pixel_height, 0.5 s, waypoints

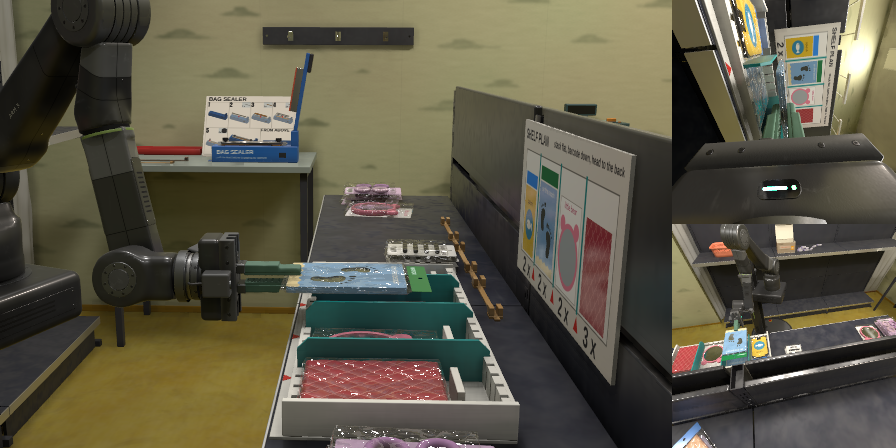R -57 282 947, 100 -1 -3, -1 -100 0, 8. Base. Camera 342, 0 22 98, 100 0 0

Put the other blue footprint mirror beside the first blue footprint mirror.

R293295034499500503498 B500500500
